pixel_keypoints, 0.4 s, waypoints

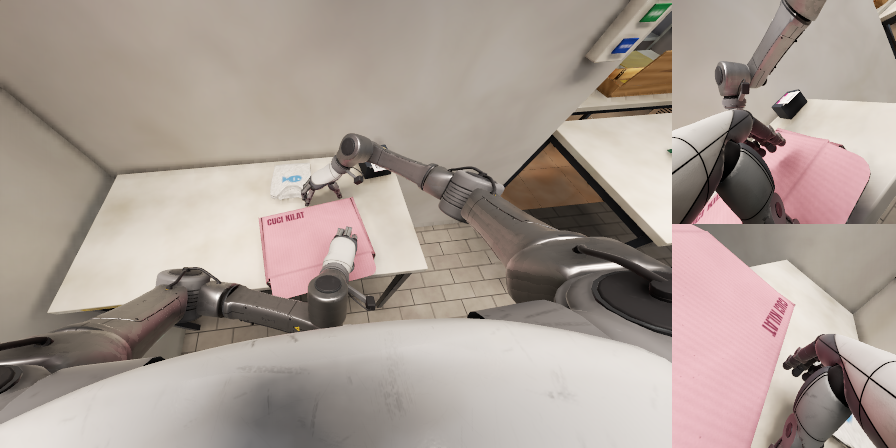R -46 -90 821, 0 52 86, -99 13 -8, 104, tips 9 -10 133, 25 113 135, 6 112 135, -12 113 132. L 34 92 647, 6 24 97, -20 95 -23, 101, tips 10 5 133, 25 -111 135, 7 -112 136, -11 -113 132. Base. Camera 723, 0 -51 -86

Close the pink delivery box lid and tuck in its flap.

R485428500t500500500i500500500m500500500r500500500 L509543515507582513513517513t499501500i500498500m500500500r500500500 B500500500
